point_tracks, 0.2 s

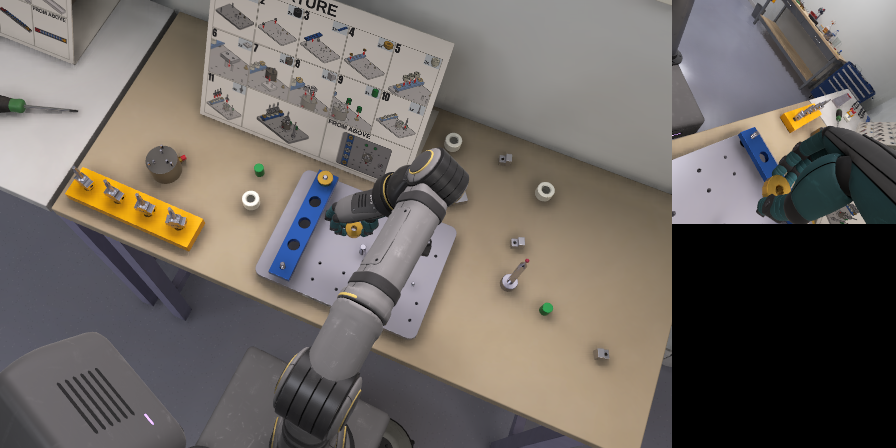R 27 10 1052, 0 37 93, -99 -11 5, 20, tips 13 22 106, 17 54 105, 3 55 104. Base. Camera 1126, 1 -38 -93
0: (353.9, 198.2, 0.940)
1: (364.8, 230.6, 1.051)
2: (339.6, 227.7, 1.052)
3: (0.013, 0.022, 0.106)
4: (0.017, 0.054, 0.105)
5: (0.003, 0.055, 0.104)
base: (0.000, 0.000, 0.000)

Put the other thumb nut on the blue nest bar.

0: (322.6, 207.1, 0.946)
1: (331.5, 236.9, 1.057)
2: (315.6, 238.1, 1.056)
3: (0.013, 0.038, 0.101)
4: (0.017, 0.045, 0.102)
5: (0.004, 0.048, 0.102)
